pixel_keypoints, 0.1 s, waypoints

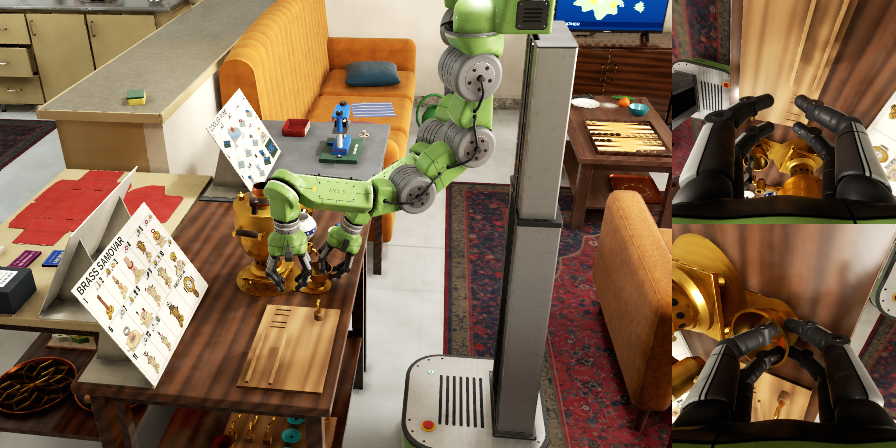R -19 132 1939, -38 80 47, 92 35 14, 0, tips 18 -8 146, 18 7 146, -18 8 147, -18 -7 146. L -112 142 1677, 2 87 49, -100 5 -6, 22, tips 18 19 147, 18 -19 146, -18 -19 146, -18 19 147. Base. Camera 1111, -2 -87 -49

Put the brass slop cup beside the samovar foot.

R506524501485572500494576501t500512494i499482491m499479489r499520490 L451522500447586500461585500i500501501m500501500r500500500 B500500500
